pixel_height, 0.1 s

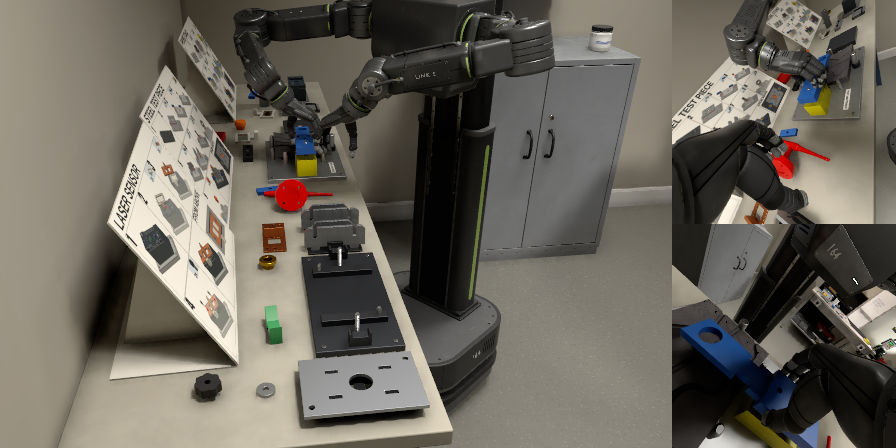R -81 557 1527, 2 100 1, 99 -2 15, 44, tips 13 10 104, 18 67 105, 3 67 105, -10 67 103, -22 62 91. L 5 501 1308, 0 100 0, 85 0 -53, 53, tips 13 -7 105, 17 -72 105, 3 -72 105, -10 -73 102, -23 -74 92. Base. Camera 644, 0 47 88, 100 0 0

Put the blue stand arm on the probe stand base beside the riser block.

R304140083500500500485t502534490i499481496m500489497r500496499l500500500 L338149142500500500499t500500500i500500500m500500500r500499500l500500500 B500500500
